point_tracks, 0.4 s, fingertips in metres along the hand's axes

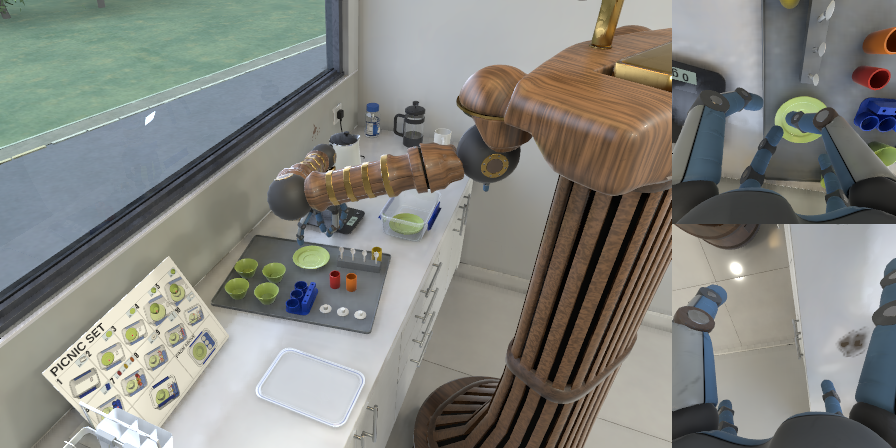R 558 -202 1978, 1 83 56, -18 -55 82, 195, tips 0 -110 179, 146 0 158, 0 110 179, -146 0 157. L -33 21 1691, 2 82 58, 57 46 -68, 12, tips 0 17 179, 53 0 179, 0 -15 179, -102 0 179. Base. Camera 1102, -2 -82 -57
0: (478.0, 145.7, 1.911)
1: (484.9, 186.0, 1.890)
2: (462.9, 161.2, 2.066)
3 thumb: (0.000, -0.110, 0.179)
4 index: (0.146, 0.000, 0.158)
5 middle: (0.000, 0.110, 0.179)
6 ring: (-0.146, 0.000, 0.157)
10: (324.1, 199.7, 1.622)
11: (327.9, 231.3, 1.680)
12: (322.7, 226.9, 1.702)
13 thumb: (0.000, 0.017, 0.179)
14 index: (0.053, 0.000, 0.179)
15 middle: (0.000, -0.015, 0.179)
16 ring: (-0.102, 0.000, 0.179)
base: (0.000, 0.000, 0.000)

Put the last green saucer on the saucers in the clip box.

0: (477.9, 145.8, 1.911)
1: (484.8, 186.0, 1.890)
2: (462.9, 161.2, 2.066)
4 index: (0.145, 0.000, 0.158)
6 ring: (-0.145, 0.000, 0.158)
10: (313.3, 209.1, 1.619)
11: (317.4, 240.4, 1.677)
12: (312.3, 235.9, 1.699)
14 index: (0.053, 0.000, 0.178)
base: (0.000, 0.000, 0.001)
